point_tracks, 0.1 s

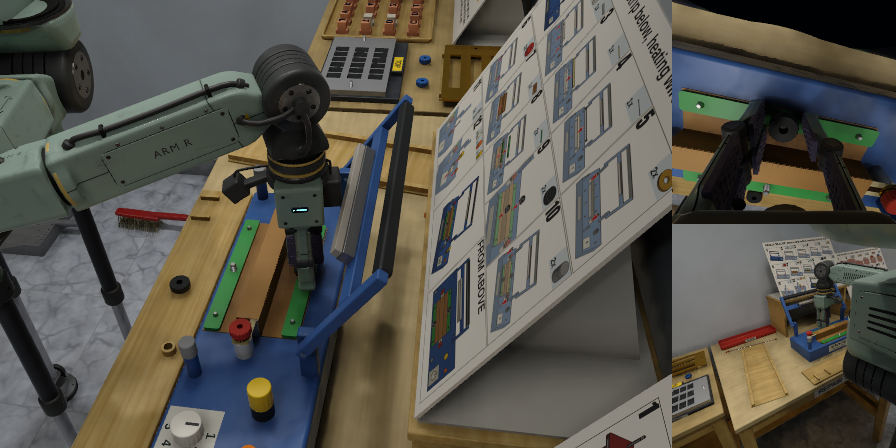R -37 50 837, 3 77 64, 6 64 -77, 35. Base. Camera 660, -4 -77 -64
0: (298.2, 186.0, 0.760)
1: (304.3, 248.6, 0.858)
2: (305.5, 279.0, 0.816)
base: (0.000, 0.000, 0.000)

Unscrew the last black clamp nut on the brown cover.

0: (297.5, 186.1, 0.760)
1: (303.7, 247.4, 0.860)
2: (305.0, 280.4, 0.814)
